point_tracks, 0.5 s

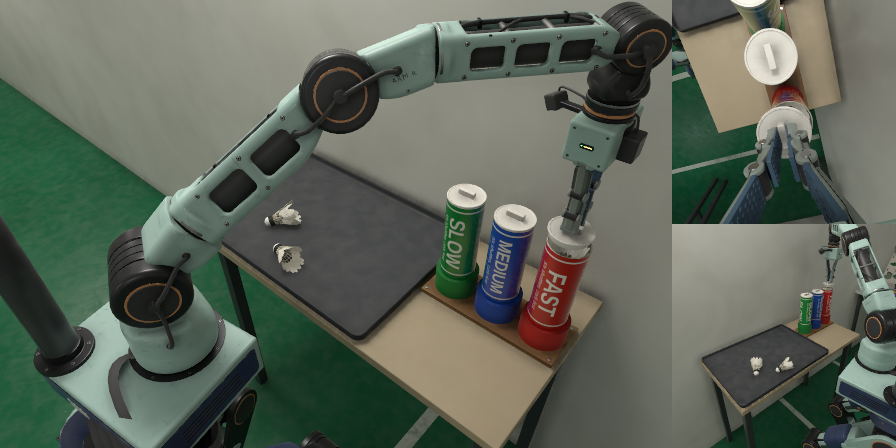R 366 -9 799, 6 76 65, 69 -50 52, 9. Camera 845, -6 -75 -66
0: (594.7, 151.2, 0.721)
1: (569.4, 222.1, 0.791)
2: (577.9, 212.6, 0.806)

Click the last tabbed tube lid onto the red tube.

0: (594.1, 156.5, 0.731)
1: (569.7, 225.5, 0.803)
2: (577.6, 216.5, 0.817)
